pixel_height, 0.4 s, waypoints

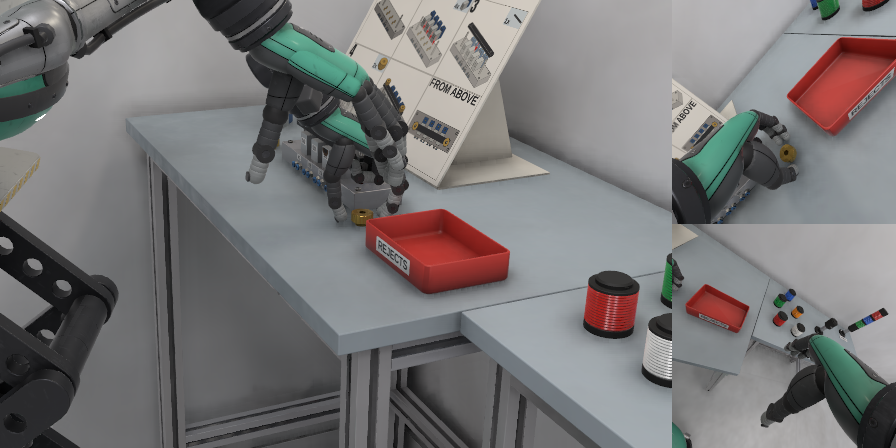R -5 280 851, 0 100 0, 98 0 18, 96, tips 15 -12 123, 21 106 124, 4 106 125, -13 107 122, -28 104 102. L 44 448 1195, 0 100 0, -98 0 -19, 40, tips 15 -19 124, 24 -74 125, 6 -74 125, -10 -40 66, -22 -39 59. Camera 466, 1 36 93, 100 -2 0

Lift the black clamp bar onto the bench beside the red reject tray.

R322167187 L363191044500505500499t500500500i500501500m500500500r500500500l500500500
